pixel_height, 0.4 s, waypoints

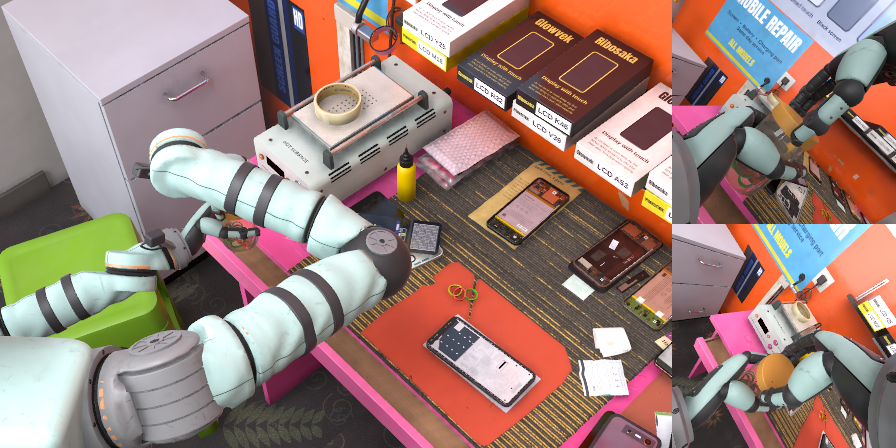R -216 1080 942, 0 100 -1, 51 1 86, 49, tips 13 9 105, 18 71 105, 3 71 105. L -188 1119 941, 100 -2 -7, -7 -3 -100, 29, tips 13 -11 106, 17 -56 103, 3 -50 105. Camera 1262, -4 77 64, 100 6 0

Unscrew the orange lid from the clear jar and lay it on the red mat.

R233199182500405500486t503540487i499472494m501484497 L254216143500500500485t502473497i500517495m500510496
